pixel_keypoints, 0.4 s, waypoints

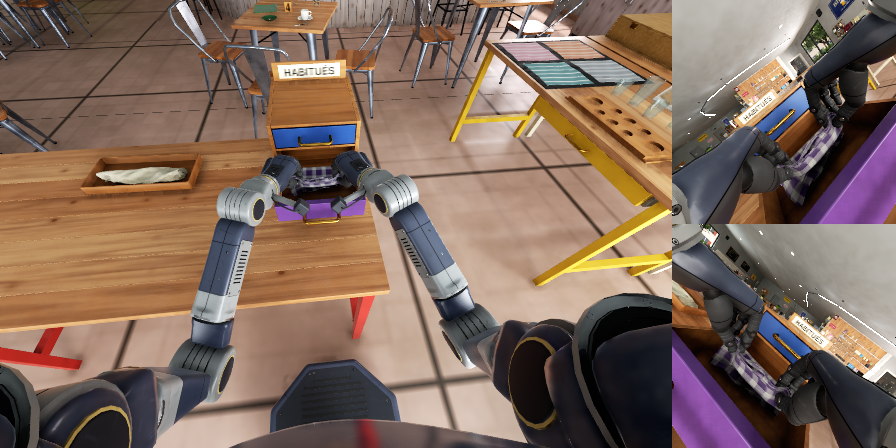R 9 -125 682, -22 14 96, -39 -92 4, 0, tips 16 44 122, 23 57 126, 4 55 124, -12 50 122, -27 53 110. L -106 -117 677, 14 11 98, -24 97 -7, 0, tips 15 -46 124, 21 -58 127, 4 -56 126, -12 -44 120, -27 -49 109. Base. Head -6 54. Camera 660, 0 -58 -81

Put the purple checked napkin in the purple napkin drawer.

R515411498504442497501432498t502523488i497482492m500494497r500502500l500501500 L446418498459447497461436498t504469484i499521491m500510495r500500500l500500500 B500500500
